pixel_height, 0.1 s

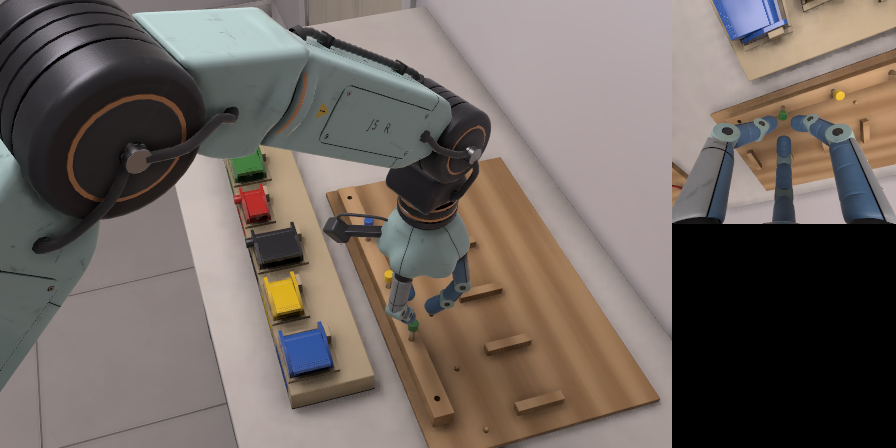R 91 693 534, 1 100 0, 55 0 84, 19, tips 0 -18 147, 15 9 147, -15 9 147. Base. Camera 794, 0 73 69, 100 0 0

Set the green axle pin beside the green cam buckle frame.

R415304095500500500505t500498500i503501500m498501500 B500500500
